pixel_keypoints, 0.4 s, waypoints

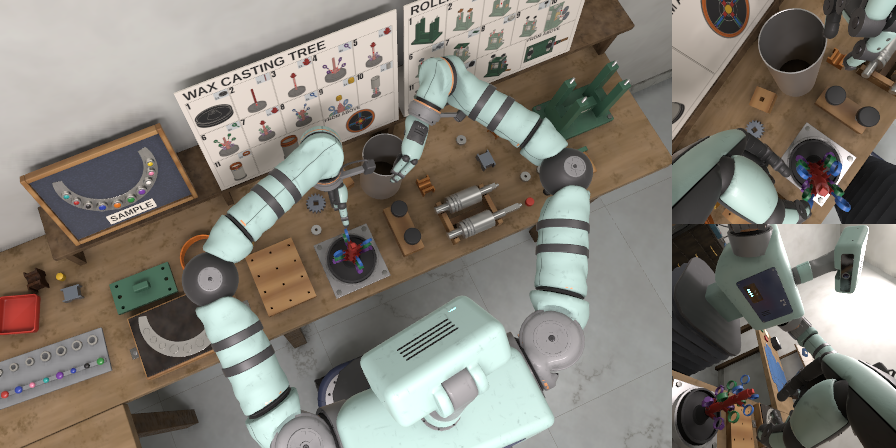R 120 -106 1183, -40 54 74, -22 73 -65, 18, tips 13 19 104, 13 61 106, 5 37 62. L 16 -13 1188, 25 87 42, 14 39 -91, 18, tips 13 -18 104, 13 -61 106, 6 -36 62. Base. Camera 1337, 0 -28 -96

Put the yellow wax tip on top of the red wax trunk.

R585365497557412499554433496t500500500i500500500m500500499 L489409499505497496502485501t500500500i500500500m500500500 B496527474
